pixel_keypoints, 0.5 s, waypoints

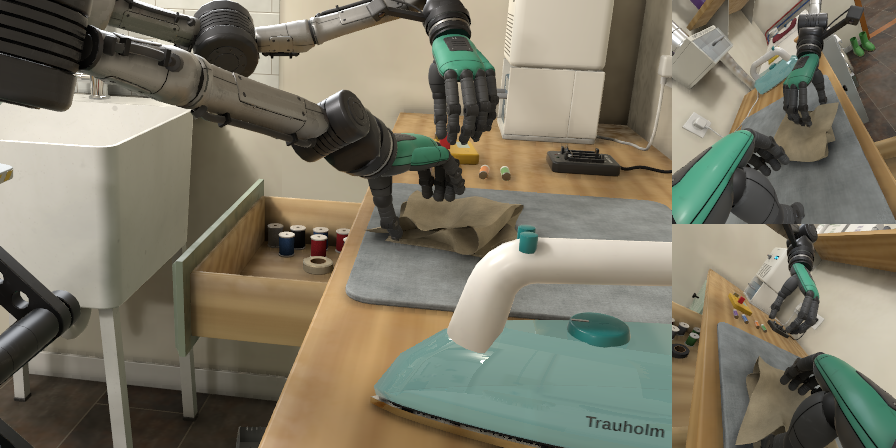R 95 -18 906, 27 75 61, 59 -62 51, 63, tips 15 8 124, 21 85 125, 4 85 125, -13 86 122, -28 88 109. L 157 -129 1036, -1 98 21, -18 -21 96, 49, tips 15 -15 125, 21 -79 126, 4 -79 125, -13 -78 122, -27 -81 109. Camera 471, 3 -95 -31

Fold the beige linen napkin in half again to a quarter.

R555358500556512499595447502t501496500i500500500m500500500r500500500l500500500 L645245443619372455648390466t500500500i500500500m500500500r500500500l500500500
